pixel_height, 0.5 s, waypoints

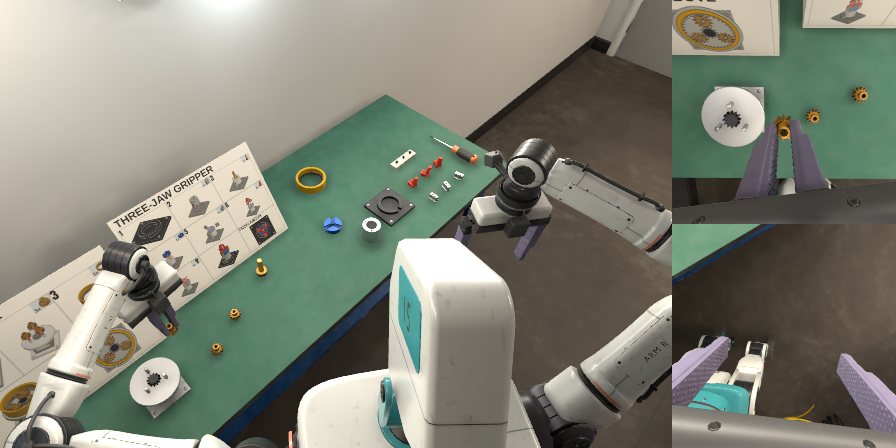R 309 747 517, 0 100 0, 99 0 16, 128. L -371 918 449, 0 100 0, 59 0 81, 15. Base. Camera 1103, 0 78 63, 100 0 0

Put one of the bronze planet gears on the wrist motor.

R487256357500500500500 L137359139500467500486 B500500500
